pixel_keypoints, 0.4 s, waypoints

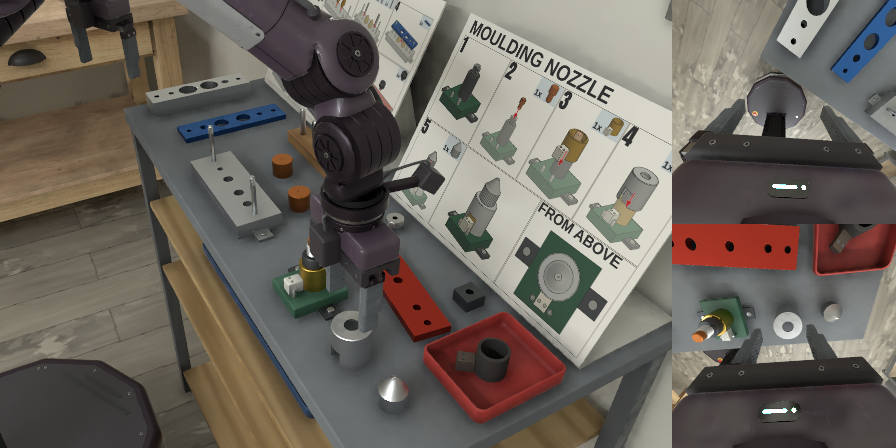R 17 87 754, -1 80 61, 49 53 -69, 64. L -401 -285 1167, -1 80 60, 85 33 -42, 110. Base. Camera 611, 1 -80 -60

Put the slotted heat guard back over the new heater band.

R518558545498640539533707542 L260157500300271500249246500 B500500500
